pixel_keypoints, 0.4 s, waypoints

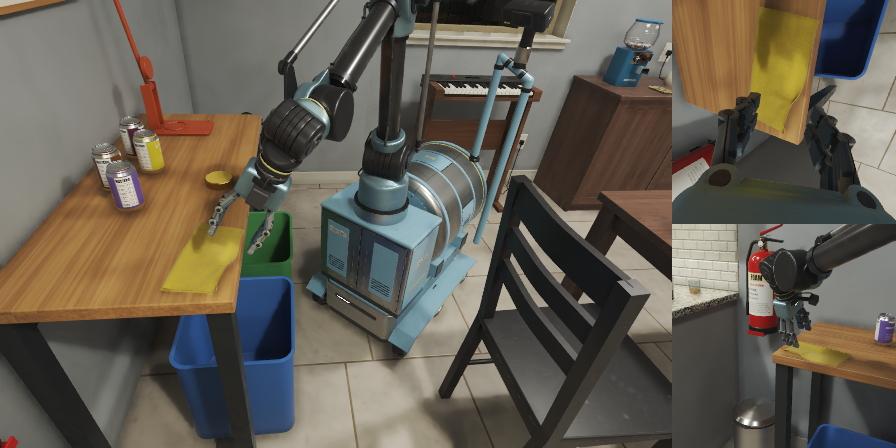R -200 16 762, -53 68 51, 85 46 26, 71. Camera 1373, 5 -81 -58

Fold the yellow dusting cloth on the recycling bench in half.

R414401493375464504423489495
